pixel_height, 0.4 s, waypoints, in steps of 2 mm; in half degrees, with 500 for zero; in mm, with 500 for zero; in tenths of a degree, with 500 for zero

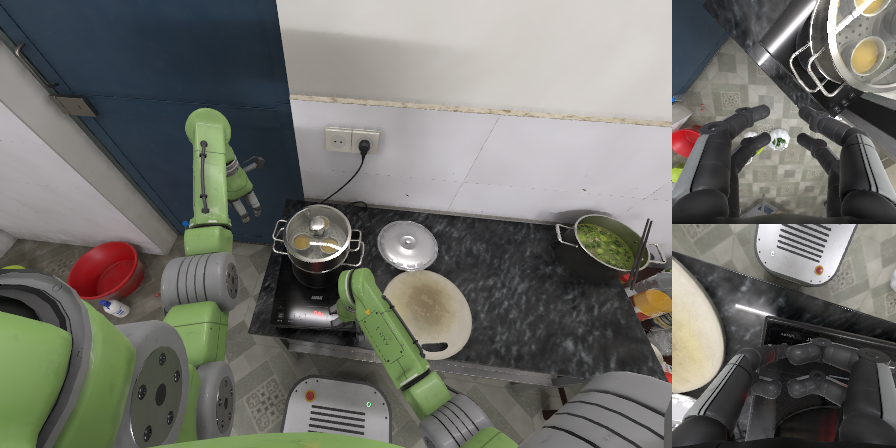R 47 843 232, 0 100 1, -98 0 -19, 0, tips 0 1 146, 18 11 108, -18 11 108, -18 -11 108. L -243 606 453, 5 100 -5, 63 -7 -78, 31, tips 18 24 147, 18 -24 147, -18 -23 146, -18 24 147. Base. Camera 1670, 0 83 56, 100 0 0

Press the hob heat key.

R351316421500500500500t501498503i500500501m500500500r500500500 L246210532500500500501t500500500i500500500m500500500r500500500
